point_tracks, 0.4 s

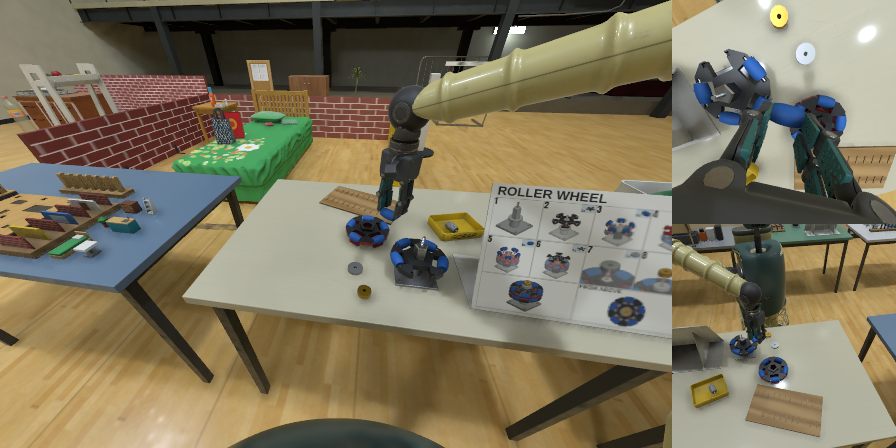R 151 -48 595, 0 80 60, -68 -44 59, 39. Base. Camera 493, 0 -80 -60
0: (399.6, 161.4, 0.523)
1: (401.2, 209.4, 0.578)
2: (382.9, 200.6, 0.612)
base: (0.000, 0.000, 0.000)

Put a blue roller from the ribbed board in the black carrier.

0: (428.7, 170.8, 0.455)
1: (426.4, 221.7, 0.517)
2: (406.6, 216.0, 0.536)
